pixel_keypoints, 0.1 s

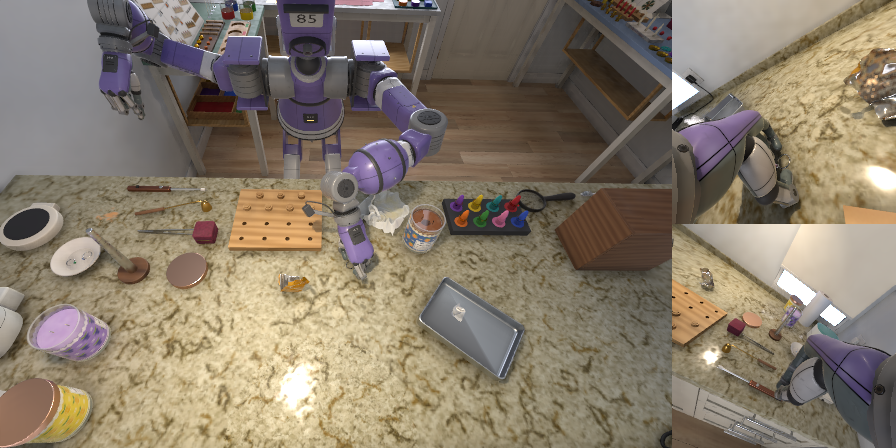R -505 -283 773, -4 58 81, -7 81 -58, 0, tips 14 39 125, 17 50 125, 6 43 74, -10 40 66. L 38 109 780, -4 58 81, -50 -72 49, 20, tips 17 -23 106, 17 -71 107, 6 -44 74, -10 -40 66. Base. Camera 694, 4 -58 -82

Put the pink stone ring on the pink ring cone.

R278265500t502504499i500501500m500500500r500500500 L518526502511554499517569504t500497500i500503501m500500500r500500499 B500500500
